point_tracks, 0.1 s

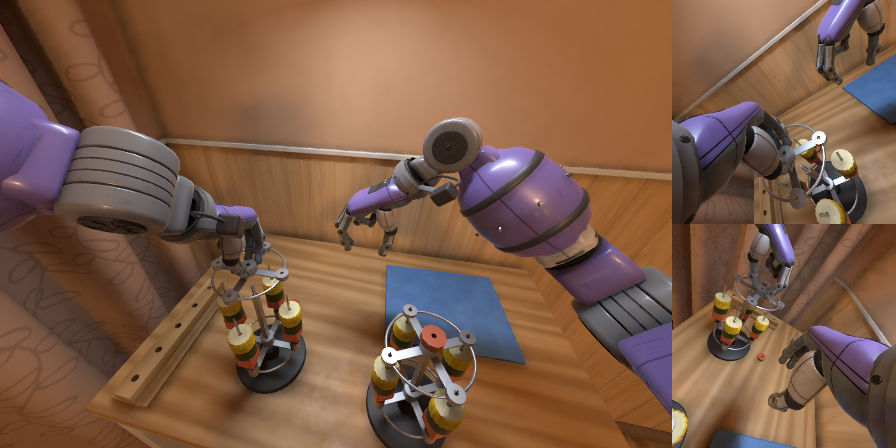R 55 41 459, 0 82 57, -94 -20 28, 49, tips 15 14 125, 24 78 125, 6 79 125, -10 40 66. L -142 66 397, 0 81 59, -13 58 -80, 18, tips 15 -32 123, 24 -64 125, 5 -65 125, -10 -43 56. Base. Camera 533, 0 -82 -57
0: (369.4, 186.6, 0.391)
1: (382.7, 249.0, 0.449)
2: (346.7, 240.8, 0.469)
3: (0.015, 0.014, 0.125)
4: (0.024, 0.078, 0.125)
5: (0.006, 0.079, 0.125)
6: (-0.010, 0.040, 0.066)
10: (227.9, 199.6, 0.326)
11: (242.2, 272.3, 0.382)
12: (252.0, 255.6, 0.412)
13: (0.015, -0.032, 0.123)
14: (0.024, -0.064, 0.125)
15: (0.005, -0.065, 0.125)
16: (-0.010, -0.043, 0.056)
base: (0.000, 0.000, 0.000)

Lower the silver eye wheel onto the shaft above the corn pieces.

0: (369.4, 186.5, 0.391)
1: (382.6, 248.8, 0.449)
2: (346.7, 240.7, 0.469)
3: (0.015, 0.015, 0.125)
10: (227.9, 204.8, 0.317)
11: (244.3, 275.5, 0.377)
12: (250.5, 264.7, 0.396)
13: (0.015, -0.048, 0.118)
14: (0.023, -0.056, 0.122)
15: (0.006, -0.055, 0.121)
16: (-0.010, -0.042, 0.056)
